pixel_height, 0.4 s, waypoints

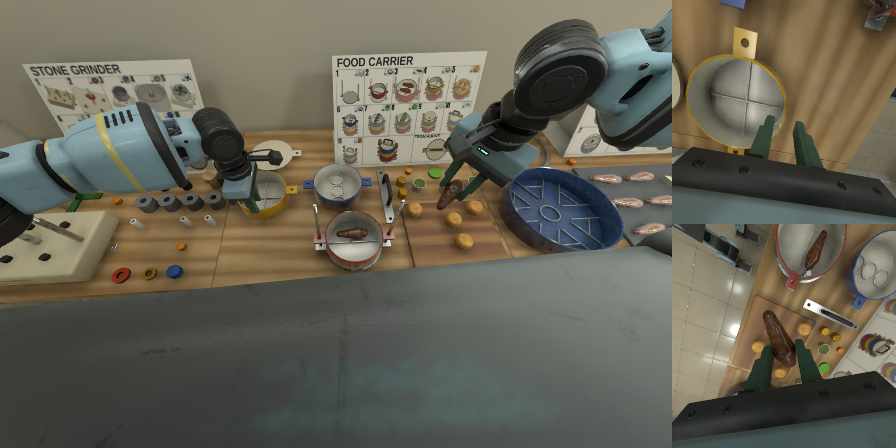R 228 337 273, -4 100 4, -65 -6 76, 31. L -209 475 334, 0 100 0, 6 0 -100, 27. Base. Head -6 60. Camera 558, 0 87 50, 100 0 0

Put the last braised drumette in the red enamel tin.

R425188239499553500495 L254202083 B500500500 E501500
